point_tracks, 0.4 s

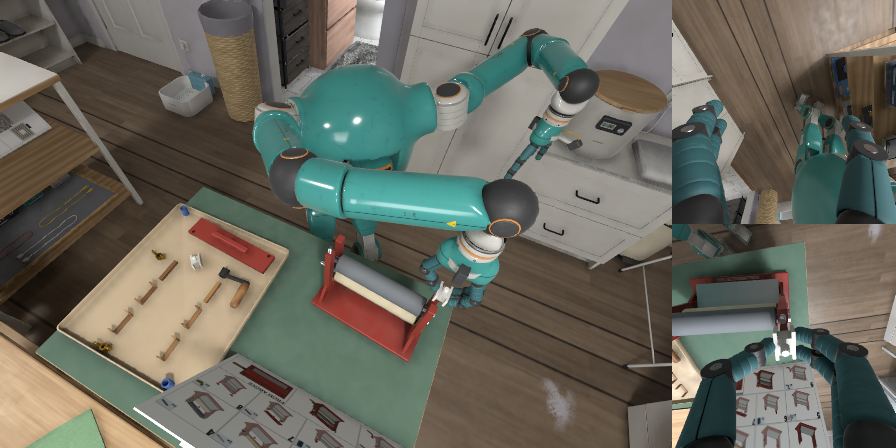R 198 121 579, -4 60 80, 85 44 -28, 18, tips 0 -17 144, 12 18 146, -12 18 146. L 525 -167 893, -5 58 81, -76 51 -41, 126, tips 0 75 145, 12 -74 147, -12 -74 147. Base. Camera 782, 5 -58 -81
0: (468.5, 255.2, 0.483)
1: (433.7, 284.1, 0.585)
2: (453.5, 294.6, 0.574)
3: (0.000, -0.017, 0.144)
4: (0.012, 0.018, 0.146)
5: (-0.012, 0.018, 0.146)
10: (547.2, 128.0, 0.796)
11: (508.0, 174.9, 0.863)
12: (534.9, 152.6, 0.923)
13: (0.000, 0.075, 0.145)
14: (0.012, -0.074, 0.147)
15: (-0.012, -0.074, 0.147)
base: (0.000, 0.000, 0.000)

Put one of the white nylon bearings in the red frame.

0: (464.8, 258.2, 0.495)
1: (435.3, 288.9, 0.593)
2: (447.2, 295.2, 0.586)
3: (0.000, -0.005, 0.139)
4: (0.012, 0.008, 0.143)
5: (-0.012, 0.007, 0.142)
